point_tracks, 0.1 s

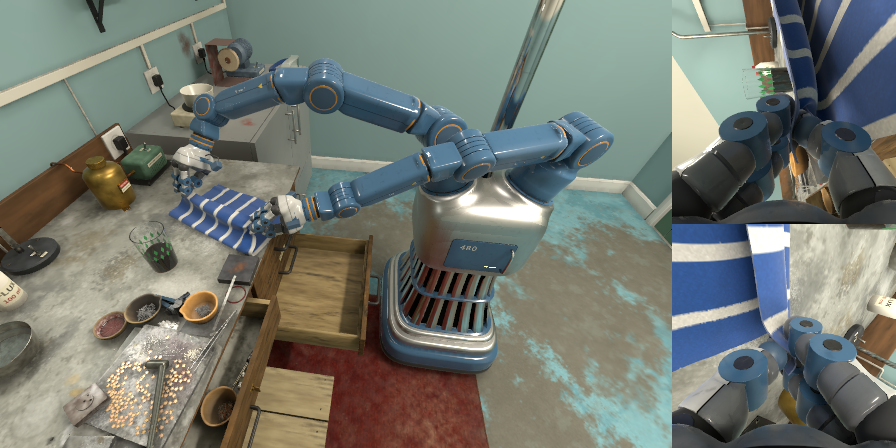R -410 -100 841, -38 91 13, -43 -5 -90, 0, tips 0 -4 116, 17 9 120, -18 6 119. L -190 -2 754, -96 26 -3, 16 69 70, 0, tips 0 12 116, 17 -1 116, -17 -2 116. Camera 1342, 1 -73 -69
0: (199.2, 145.0, 0.826)
1: (188.0, 187.1, 0.850)
2: (181.6, 186.0, 0.832)
3: (0.000, -0.004, 0.116)
4: (0.017, 0.009, 0.120)
5: (-0.018, 0.006, 0.119)
10: (304.8, 209.4, 0.758)
11: (258.7, 224.9, 0.761)
12: (255.9, 219.2, 0.747)
13: (0.000, 0.012, 0.116)
14: (0.017, -0.001, 0.116)
15: (-0.017, -0.002, 0.116)

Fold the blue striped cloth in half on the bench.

0: (204.6, 145.3, 0.847)
1: (195.3, 186.9, 0.873)
2: (189.3, 186.0, 0.855)
3: (0.000, 0.005, 0.111)
4: (0.015, 0.002, 0.117)
5: (-0.015, 0.002, 0.117)
10: (308.5, 207.2, 0.774)
11: (264.3, 223.7, 0.781)
12: (261.3, 218.3, 0.767)
13: (0.000, 0.010, 0.114)
14: (0.015, 0.001, 0.114)
15: (-0.015, 0.000, 0.115)
